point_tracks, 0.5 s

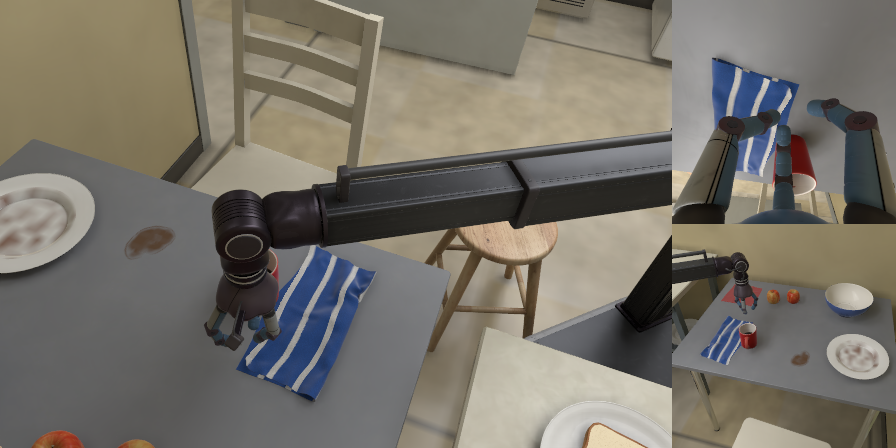R -134 168 923, -5 67 74, -82 -45 35, 28, tips 0 -14 146, 33 19 146, -12 7 147. Camera 897, 5 -68 -73
0: (245.8, 284.4, 0.834)
1: (262.0, 337.6, 0.914)
2: (238.9, 322.0, 0.931)
3: (0.000, -0.014, 0.146)
4: (0.033, 0.019, 0.146)
5: (-0.012, 0.007, 0.147)

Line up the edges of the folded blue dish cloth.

0: (248.2, 306.9, 0.875)
1: (263.5, 355.9, 0.956)
2: (241.4, 340.6, 0.972)
3: (0.000, -0.013, 0.146)
4: (0.032, 0.019, 0.147)
5: (-0.012, 0.006, 0.147)
